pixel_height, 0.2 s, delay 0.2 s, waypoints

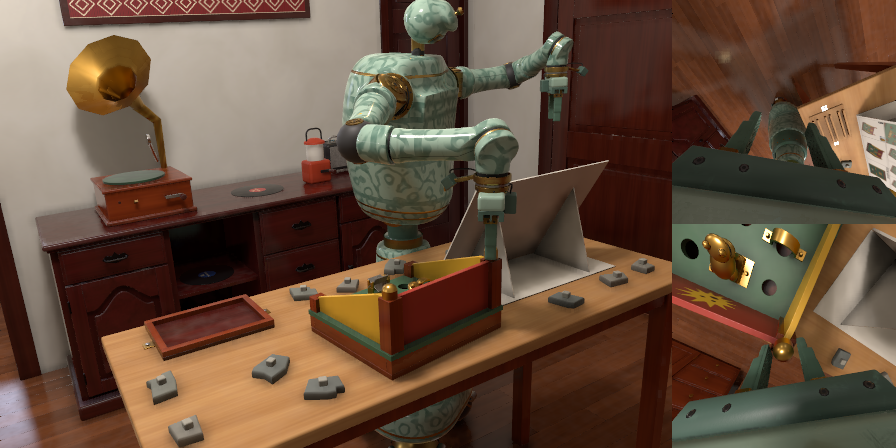R 280 386 1056, -1 100 0, 28 0 96, 35. L 678 233 1825, 0 100 0, -15 0 -99, 62. Base. Camera 555, -2 29 96, 100 6 0

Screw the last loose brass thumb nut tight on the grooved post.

R490248169500496500488 L553115323500500500500 B500500500
